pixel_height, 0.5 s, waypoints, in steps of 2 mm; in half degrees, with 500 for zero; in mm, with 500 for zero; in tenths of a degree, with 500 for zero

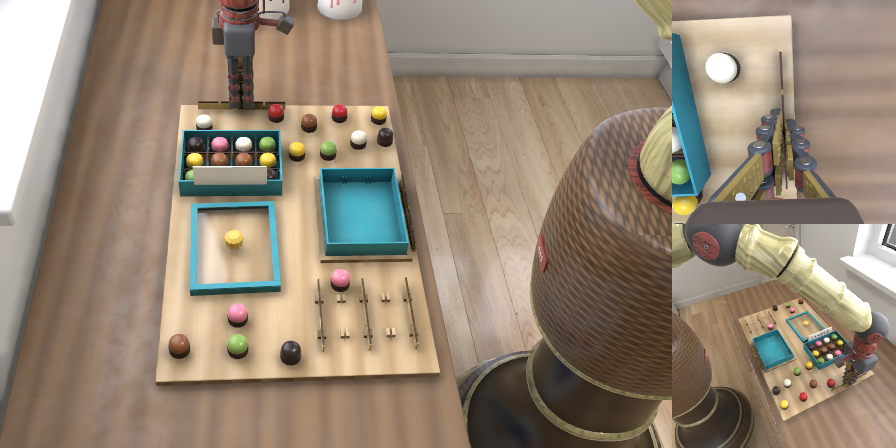R -115 903 1135, 0 100 0, -8 0 100, 1. Base. Camera 1722, 5 74 67, 100 -7 0

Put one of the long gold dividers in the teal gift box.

R241086423500501500499 B500500500
